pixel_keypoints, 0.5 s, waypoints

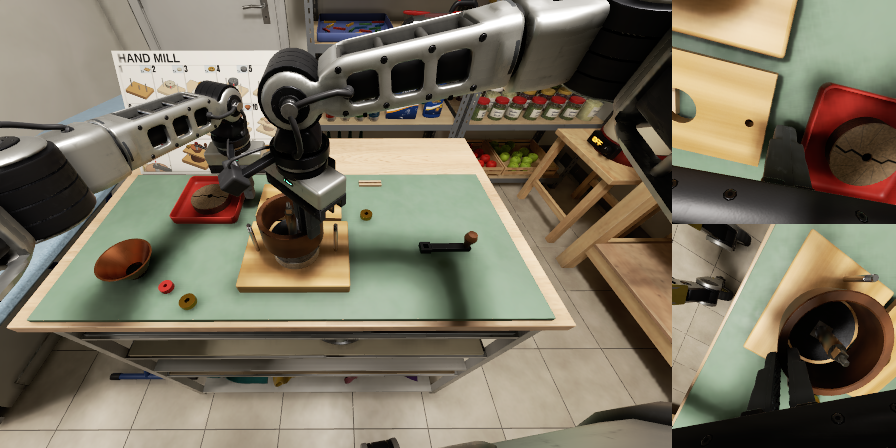R -43 5 417, 0 65 76, -71 -53 46, 10. L -201 -74 611, 0 65 76, -100 1 -1, 0. Base. Head -8 49. Camera 473, 0 -65 -76

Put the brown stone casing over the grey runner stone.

R466422528478516528469506517 E500500
